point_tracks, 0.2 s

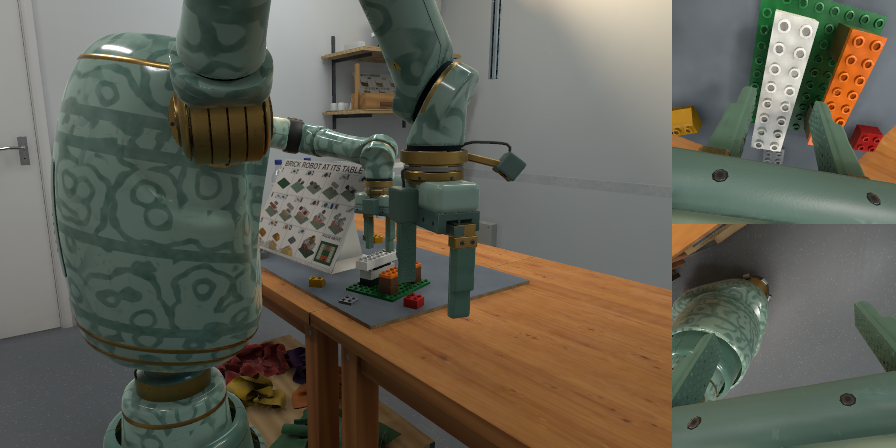R 105 70 552, 1 98 20, 30 19 -94, 110. L 101 49 1155, 2 98 19, 76 10 -64, 45. Base. Camera 386, -1 -98 -20
0: (431.9, 178.3, 0.528)
1: (404.1, 269.8, 0.613)
2: (460.3, 305.9, 0.491)
10: (378.2, 192.7, 1.132)
11: (390.2, 245.7, 1.134)
12: (367.2, 242.1, 1.176)
base: (0.000, 0.000, 0.000)

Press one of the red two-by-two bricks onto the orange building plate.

0: (432.3, 178.8, 0.528)
1: (404.4, 270.2, 0.612)
2: (460.7, 306.5, 0.491)
10: (387.9, 189.5, 1.090)
11: (399.8, 244.6, 1.093)
12: (375.4, 240.6, 1.134)
